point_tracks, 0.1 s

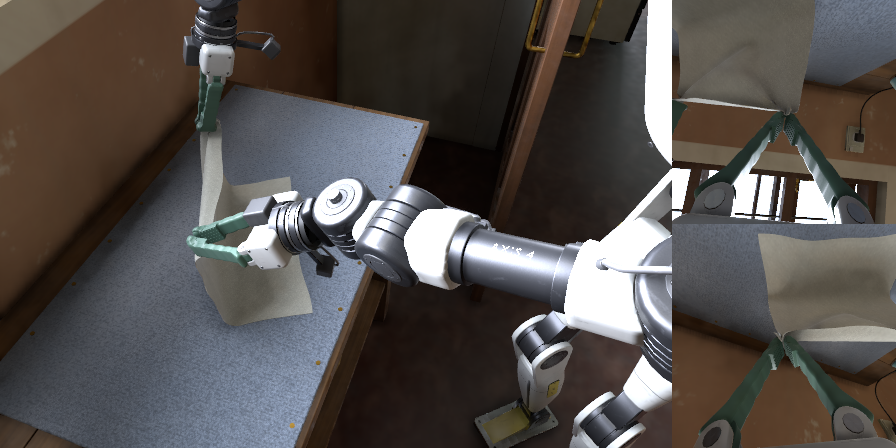R -229 -179 966, -24 72 65, 31 70 -65, 2. L -190 24 773, -84 12 53, -31 70 -65, 1. Camera 780, 0 -68 -74
0: (211.5, 59.2, 0.887)
1: (204.1, 117.8, 0.973)
2: (206.1, 124.8, 0.959)
10: (266.6, 230.5, 0.710)
11: (197.2, 245.6, 0.766)
12: (204.2, 234.8, 0.780)

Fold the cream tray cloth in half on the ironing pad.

0: (211.6, 59.2, 0.887)
1: (204.3, 118.0, 0.972)
2: (206.1, 124.6, 0.960)
10: (266.6, 230.5, 0.710)
11: (197.4, 245.3, 0.767)
12: (204.0, 235.1, 0.780)
